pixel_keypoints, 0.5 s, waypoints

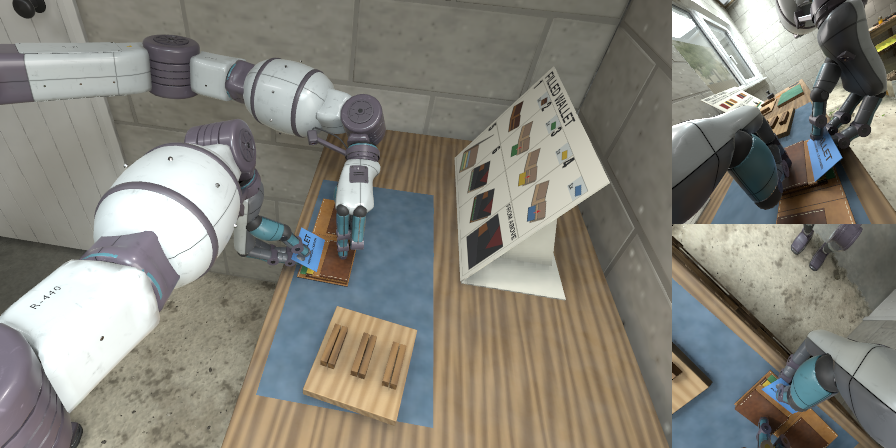R -70 54 823, 78 40 48, -62 53 57, 0, tips 21 50 153, 29 64 155, 7 67 154. L 18 48 840, -9 92 38, -4 -38 92, 0, tips 30 -55 100, 26 -60 154, 8 -54 94. Base. Camera 632, 5 -74 -67

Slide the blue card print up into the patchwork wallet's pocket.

R405504501465539500458546500t503509498i500494498m500496498 L515447501t500500500i500501500m500500500 B500500500
